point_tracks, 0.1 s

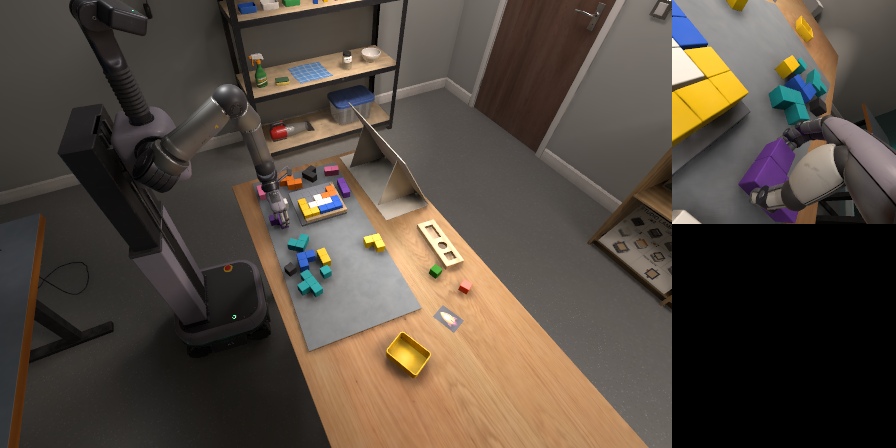R -198 -22 1284, 1 65 76, 38 70 -61, 54, tips 13 6 105, 20 72 105, 6 72 105, -8 34 52. Base. Camera 1820, -1 -65 -76
0: (277.2, 193.7, 1.193)
1: (278.8, 210.2, 1.306)
2: (284.6, 223.9, 1.261)
3: (0.013, 0.006, 0.105)
4: (0.020, 0.072, 0.105)
5: (0.006, 0.072, 0.105)
6: (-0.008, 0.034, 0.052)
base: (0.000, 0.000, 0.000)

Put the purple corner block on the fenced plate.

0: (277.6, 185.5, 1.171)
1: (279.1, 204.5, 1.279)
2: (285.0, 215.1, 1.245)
3: (0.014, 0.033, 0.101)
4: (0.019, 0.060, 0.105)
5: (0.005, 0.057, 0.102)
6: (-0.008, 0.034, 0.050)
